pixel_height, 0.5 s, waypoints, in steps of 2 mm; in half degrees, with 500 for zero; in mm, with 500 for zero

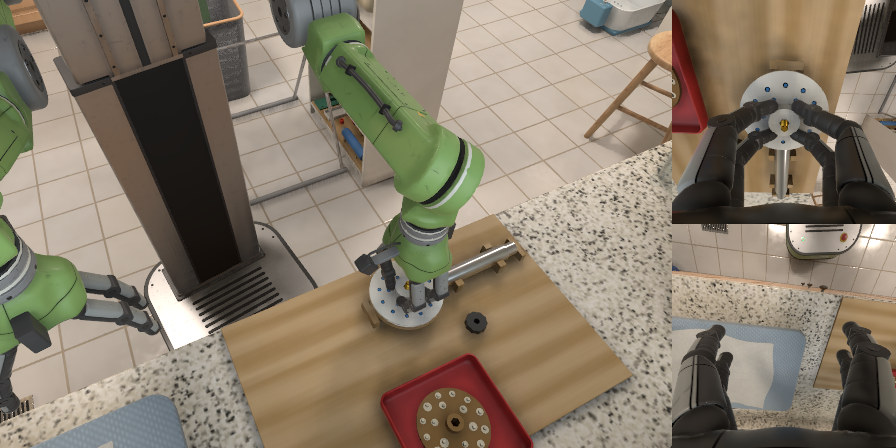R -271 488 201, 0 100 0, 83 0 56, 126, tips 18 -74 147, 18 74 147, -18 74 147, -18 -74 147. L 109 616 349, 0 100 1, -45 -1 89, 14, tips 18 15 145, 18 -14 145, -18 -15 145, -18 15 145. Camera 1531, 1 80 60, 100 -1 0

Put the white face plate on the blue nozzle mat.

R077347521i500500500m500500500r500500500 L406287457500500500506t500504500i500497500m500496500r500503500
